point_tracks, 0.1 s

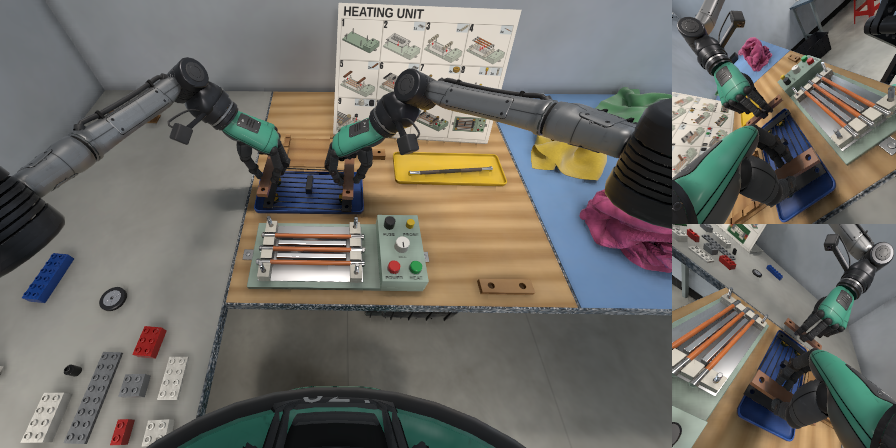R 28 -98 649, 0 57 82, -100 -5 3, 17, tips 15 32 124, 23 64 125, 7 64 125, -10 42 56, -22 42 51. L -148 -106 654, 0 57 82, -100 -6 4, 17, tips 14 -31 124, 24 -62 125, 6 -63 125, -10 -41 57, -22 -41 51. Base. Head 0 52. Camera 1362, 0 -57 -82
0: (350.3, 130.8, 0.550)
1: (356.7, 177.3, 0.648)
2: (339.4, 176.6, 0.650)
3: (0.015, 0.032, 0.124)
4: (0.023, 0.064, 0.125)
5: (0.007, 0.064, 0.125)
6: (-0.010, 0.042, 0.056)
7: (-0.022, 0.042, 0.051)
10: (254.0, 126.6, 0.556)
11: (257.5, 172.9, 0.655)
12: (274.5, 173.8, 0.654)
13: (0.014, -0.031, 0.124)
14: (0.024, -0.062, 0.125)
15: (0.006, -0.063, 0.125)
16: (-0.010, -0.041, 0.057)
17: (-0.022, -0.041, 0.051)
base: (0.000, 0.000, 0.000)
head: (-0.001, 0.909)

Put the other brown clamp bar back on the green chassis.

0: (352.6, 143.3, 0.527)
1: (355.2, 188.5, 0.627)
2: (344.5, 188.2, 0.627)
3: (0.017, 0.052, 0.117)
4: (0.022, 0.054, 0.122)
5: (0.006, 0.053, 0.121)
6: (-0.011, 0.043, 0.056)
10: (252.0, 138.9, 0.534)
11: (259.7, 185.4, 0.632)
12: (270.3, 185.8, 0.631)
13: (0.017, -0.052, 0.117)
14: (0.022, -0.051, 0.122)
15: (0.005, -0.053, 0.121)
16: (-0.010, -0.043, 0.056)
17: (-0.021, -0.041, 0.051)
